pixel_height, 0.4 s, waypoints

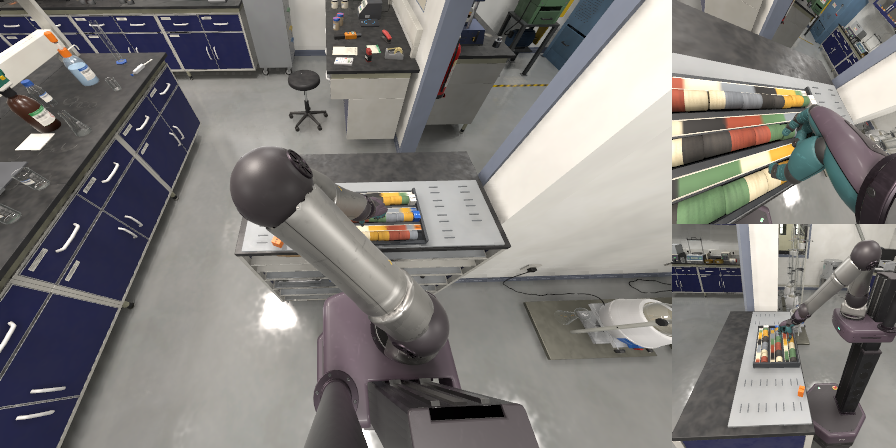R 119 702 444, 0 100 0, 65 0 76, 32, tips 14 14 125, 15 79 126, 7 43 74, -10 40 66, -22 39 59. Base. Camera 798, 0 86 51, 100 0 0

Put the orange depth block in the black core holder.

R330223096500555500499t500500500i500500500m500500499r500500500l500501499 B500500500
